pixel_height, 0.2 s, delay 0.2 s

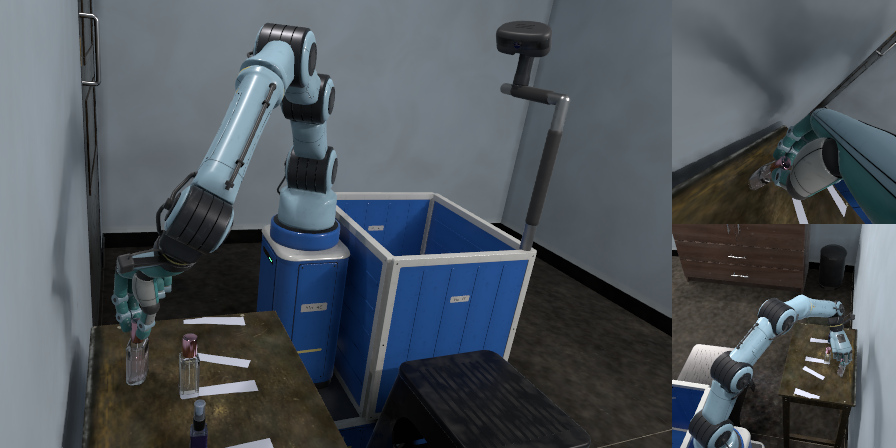R -272 486 757, -5 100 1, -73 -4 68, 11, tips 18 42 147, 28 70 148, 7 71 149, -12 51 67, -26 50 61. Camera 590, 4 34 94, 99 -12 0

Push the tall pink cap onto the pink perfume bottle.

R137327097500500500490t502522492i497488496m500490496r500500499l501499500
